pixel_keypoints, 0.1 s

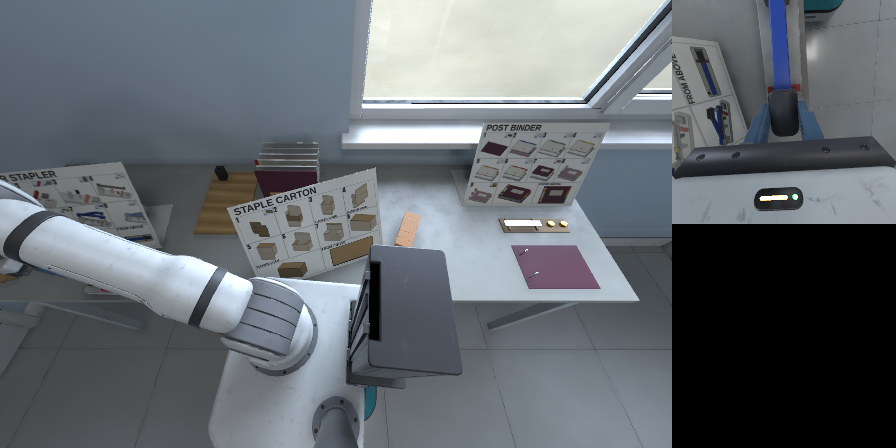R -737 118 696, 26 52 81, -2 85 -53, 34. Base. Head -85 58. Camera 793, 0 -53 -85

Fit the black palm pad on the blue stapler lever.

R179535502237558489233568515 B500500500
